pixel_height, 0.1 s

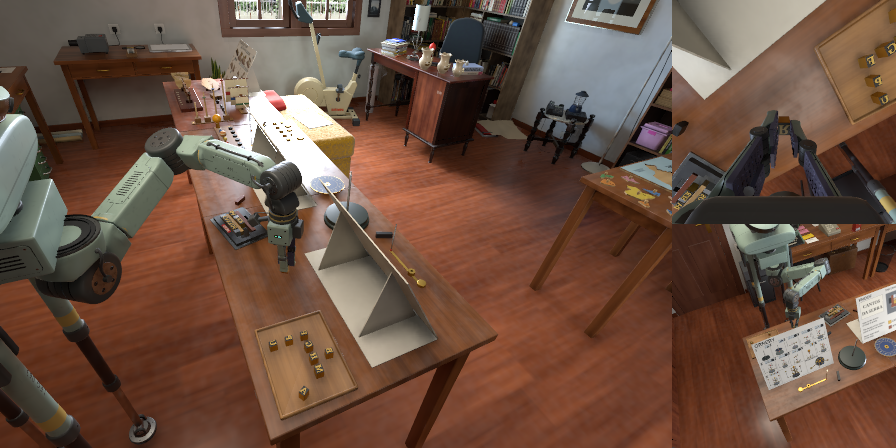R -93 636 664, 1 100 0, -16 0 -99, 14. Base. Camera 746, 4 60 80, 100 -6 0

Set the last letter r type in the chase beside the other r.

R275249111500483501495 B500500500
